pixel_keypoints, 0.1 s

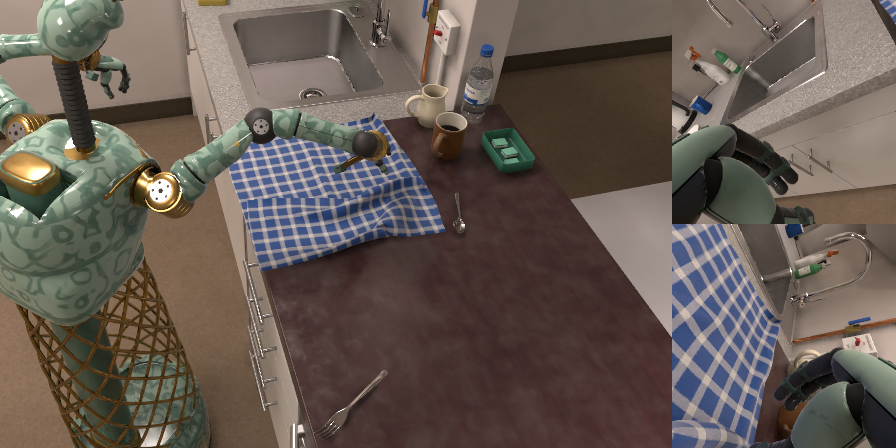R 113 -144 1657, 38 54 75, 0 -81 58, 40, tips 13 13 104, 18 66 105, 4 66 105. L -538 -326 1763, -6 69 72, -62 54 -57, 22, tips 13 -22 105, 18 -57 106, 4 -57 106. Camera 1173, 5 -69 -72

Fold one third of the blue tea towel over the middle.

R529364511554425508549394511t500500500i500500500m500500500 L273238500274308499289295501t500500500m500501499
